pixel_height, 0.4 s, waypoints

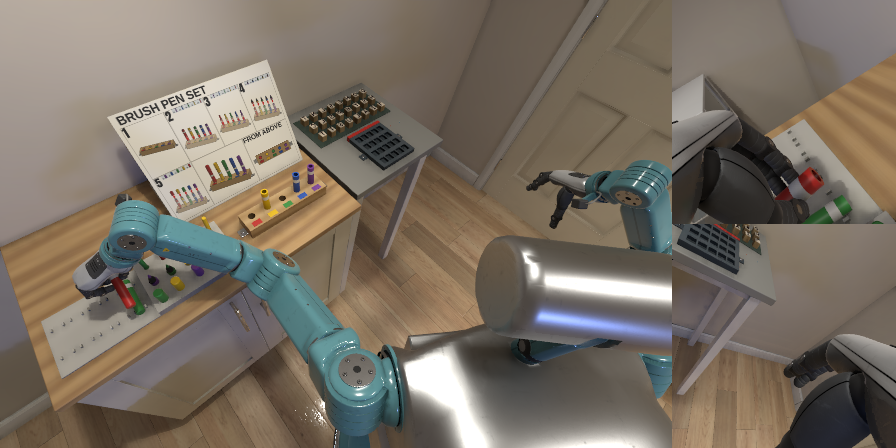R 557 602 492, 0 100 0, -10 0 99, 96, tips 15 -12 123, 21 106 124, 4 106 125. L -429 644 280, -16 97 21, 77 -1 63, 13, tips 15 -33 124, 21 -60 125, 4 -61 125. Base. Camera 742, 5 82 56, 100 -6 0

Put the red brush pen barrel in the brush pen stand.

R542204140500500500500 L156253127540504529487t501486495i500509497m500504498 B500500500
